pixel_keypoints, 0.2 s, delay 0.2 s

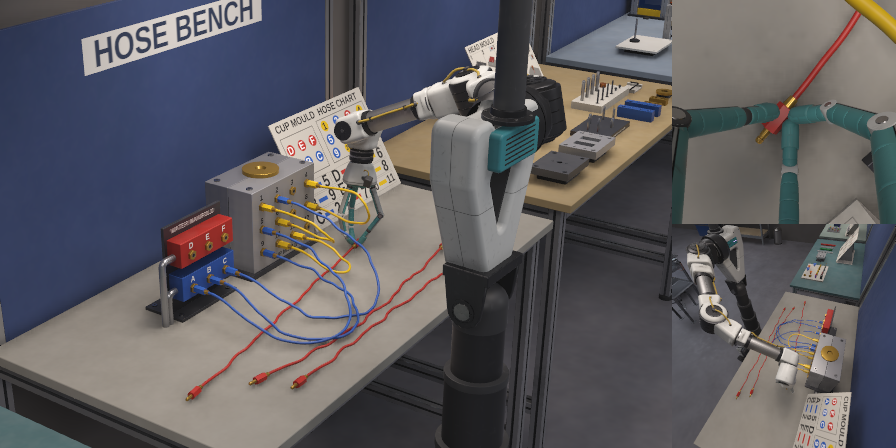R 49 42 2741, -6 97 25, -95 -13 28, 7, tips 0 -11 196, 6 7 197, -3 8 196. Base. Camera 1159, 0 -92 -40

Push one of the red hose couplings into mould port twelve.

R522454500531527498505520502t500532485i463474475m533474477 B500500500
